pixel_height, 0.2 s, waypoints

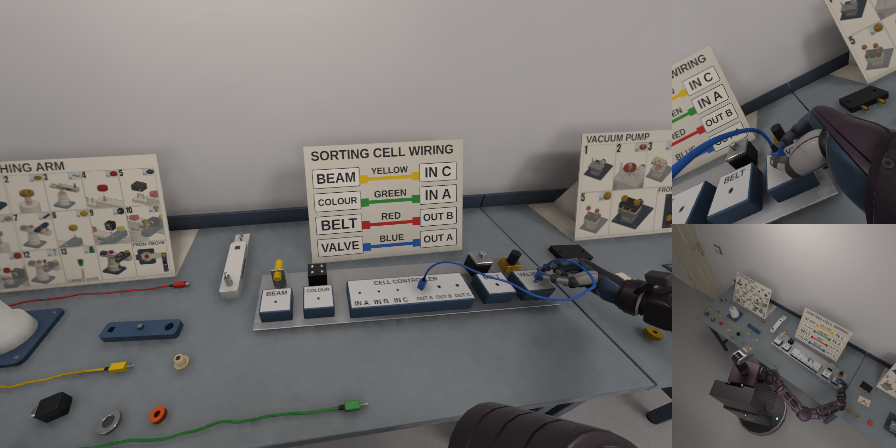R 455 428 371, -83 43 36, 42 5 91, 2, tips 13 28 104, 14 48 105, 5 38 52, -9 36 47, -18 35 43. Base. Head -30 38. Camera 504, 0 62 79, 100 0 0

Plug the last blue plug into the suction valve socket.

R542273070500500500498t502516494i503482492r500499500l500500500 B500500500
